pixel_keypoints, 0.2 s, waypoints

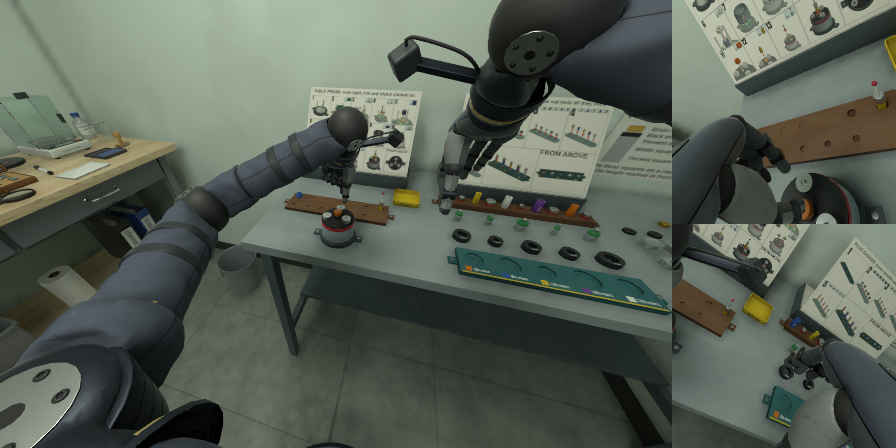R 179 -60 363, 0 78 62, 37 -58 72, 96, tips 15 -12 123, 21 106 124, 4 106 125, -13 107 122, -28 104 102. L 20 -82 601, 0 78 63, 15 62 -77, 14, tips 15 -25 124, 16 -67 125, 6 -43 74, -10 -40 66, -21 -39 59. Camera 450, 0 -78 -62

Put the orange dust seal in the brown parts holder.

R637321500 L500396489501468485498455495t500501500i500498500m500500500r500500500l500500500
